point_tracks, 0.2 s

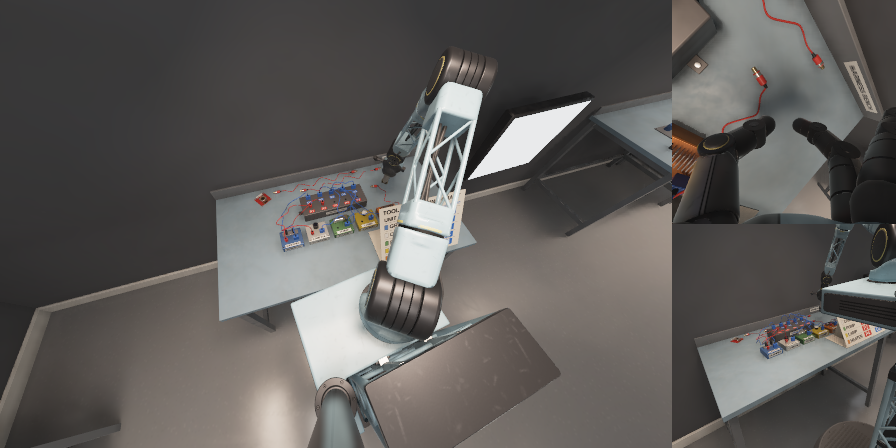R 291 -273 1246, 7 15 99, 46 -88 10, 23, tips 0 -24 176, 30 125 157, 0 22 178, -30 125 157. Camera 1892, 0 -53 -85
0: (391.1, 165.0, 1.127)
1: (385.6, 177.1, 1.243)
2: (389.0, 170.6, 1.248)
3: (0.000, -0.024, 0.176)
4: (0.030, 0.125, 0.157)
5: (0.000, 0.022, 0.178)
6: (-0.030, 0.125, 0.157)

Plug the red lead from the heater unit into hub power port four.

0: (392.3, 164.3, 1.130)
1: (384.5, 175.3, 1.247)
2: (387.7, 168.6, 1.251)
4: (0.030, 0.124, 0.157)
6: (-0.030, 0.124, 0.157)
